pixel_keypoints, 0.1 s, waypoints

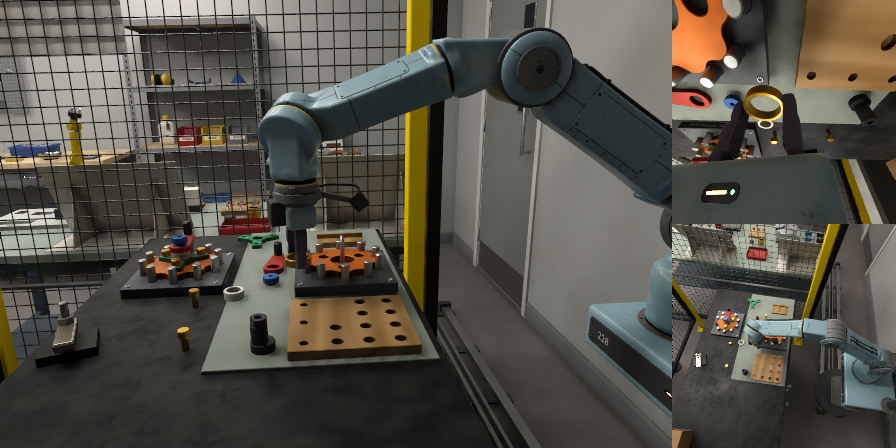R -54 53 733, 3 96 27, 32 24 -92, 40. Base. Camera 318, -3 -96 -27

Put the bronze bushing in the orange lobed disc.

R464427510464536503472552516 B500500500
